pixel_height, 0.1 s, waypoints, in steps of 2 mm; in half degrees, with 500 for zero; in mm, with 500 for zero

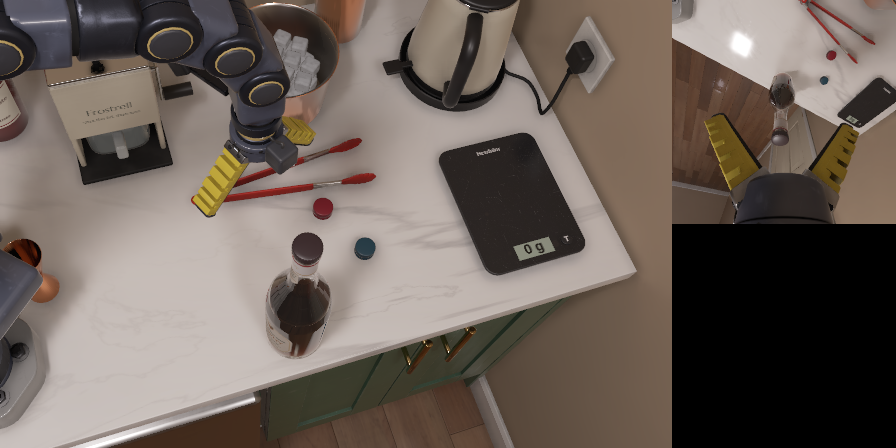R -16 674 377, 0 100 0, 73 0 69, 87. Camera 1933, 9 90 43, 100 -10 0

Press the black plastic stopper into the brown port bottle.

R232147630501501500499
